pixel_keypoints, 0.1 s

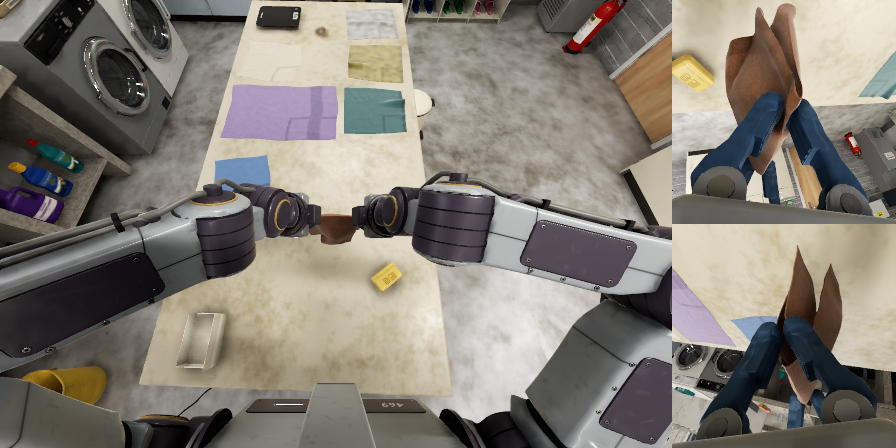R 56 -11 462, -24 2 97, 0 100 -2, 1. L -54 -13 457, 23 2 97, 1 -100 2, 3. Base. Head 0 69. Camera 1529, 0 -36 -93

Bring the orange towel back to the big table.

R553485500526485500526496500 L445483500473483500473495500 B543519494
